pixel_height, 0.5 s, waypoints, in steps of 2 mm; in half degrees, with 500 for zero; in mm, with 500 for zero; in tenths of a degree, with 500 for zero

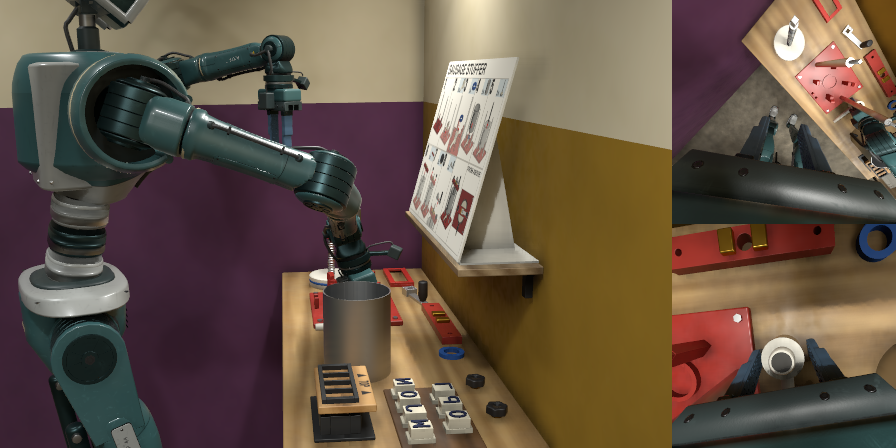R 71 500 1448, 28 96 6, 19 0 -98, 61. L -129 154 1710, 0 100 0, 62 0 -78, 40. Base. Camera 1326, 0 20 98, 100 1 0

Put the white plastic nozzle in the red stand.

R373321413500500500457 B500500500
